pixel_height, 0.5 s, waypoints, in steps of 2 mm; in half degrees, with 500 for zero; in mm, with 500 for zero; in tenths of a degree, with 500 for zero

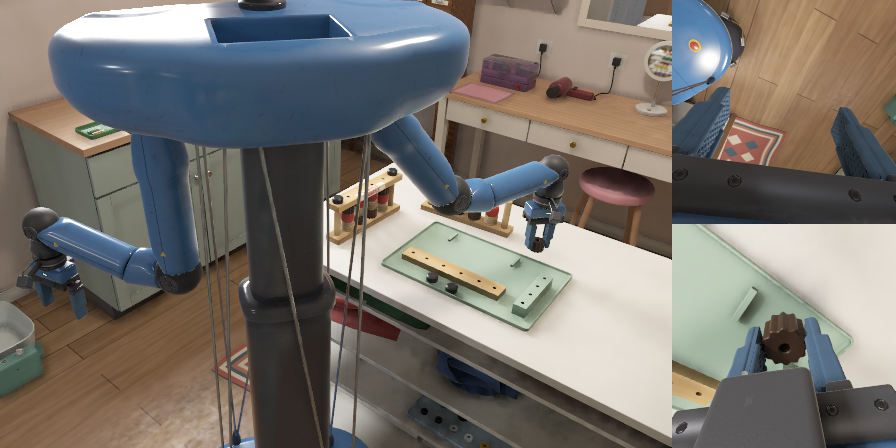R 568 888 1382, 1 100 0, 99 0 15, 39. L -623 904 1103, 0 100 0, -90 0 43, 94. Base. Camera 1768, 1 52 86, 100 -2 0

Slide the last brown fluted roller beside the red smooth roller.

R499207462500430501461 L063305432 B500500500
